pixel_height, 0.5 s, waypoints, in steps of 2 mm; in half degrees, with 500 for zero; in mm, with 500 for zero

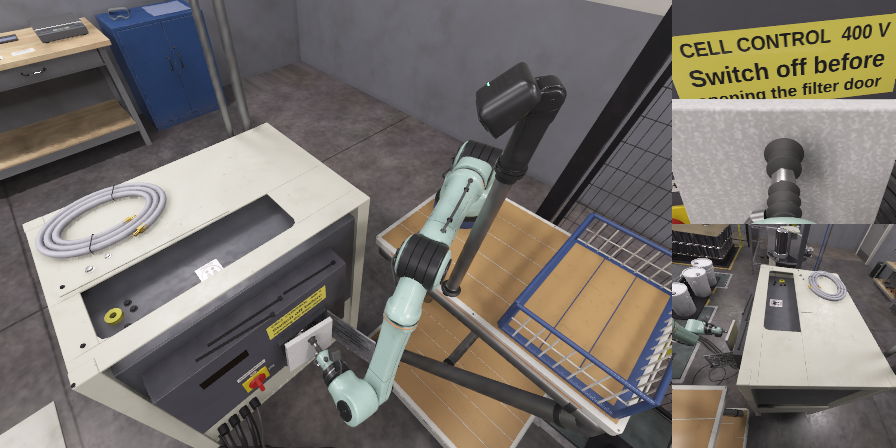R -71 875 362, -59 5 81, 80 -15 59, 0. Camera 1745, 0 74 67, 100 0 0

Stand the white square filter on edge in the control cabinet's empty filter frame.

R313344394509491496500
